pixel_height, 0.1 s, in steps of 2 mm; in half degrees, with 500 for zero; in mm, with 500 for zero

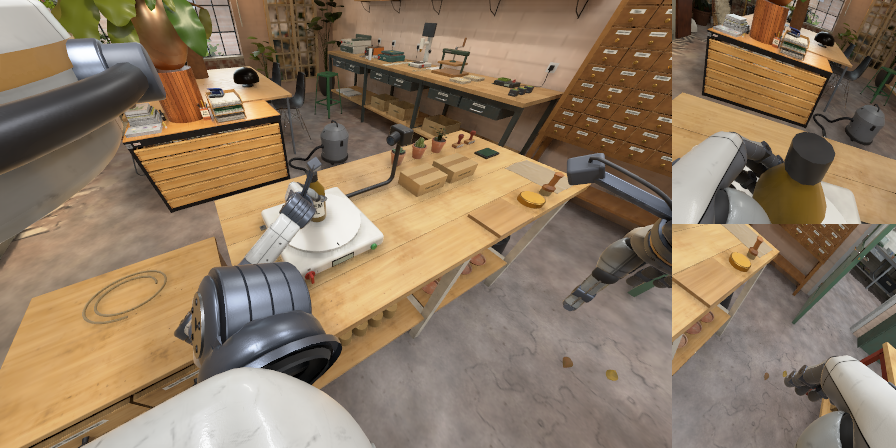R 374 289 174, 0 100 0, 87 0 49, 96, tips 15 -12 123, 21 106 124, 4 106 125, -13 107 122, -28 104 102. L -64 411 555, 48 59 65, 80 0 -60, 54, tips 15 -14 124, 21 -82 125, 4 -84 125, -12 -81 121, -27 -79 109. Camera 1450, 0 70 72, 100 0 0

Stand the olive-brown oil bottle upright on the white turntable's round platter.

R592283581 L314193520499500500485t504453483i499527494m501517497r500507499l500500500
